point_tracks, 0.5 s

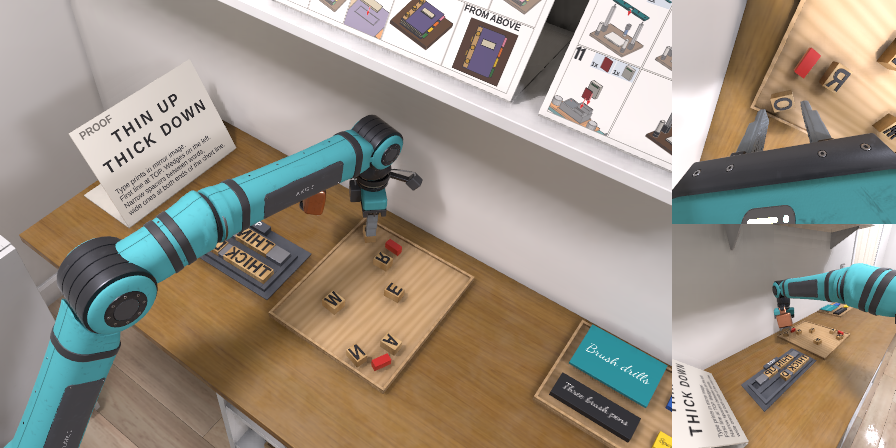R 71 -6 1448, -1 66 75, 9 75 -66, 46. Base. Camera 1137, 1 -67 -75
0: (371.4, 180.3, 1.358)
1: (366.6, 208.8, 1.470)
2: (370.3, 231.8, 1.426)
base: (0.000, 0.000, 0.000)

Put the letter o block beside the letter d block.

0: (372.2, 190.6, 1.380)
1: (367.6, 217.9, 1.492)
2: (371.4, 240.8, 1.448)
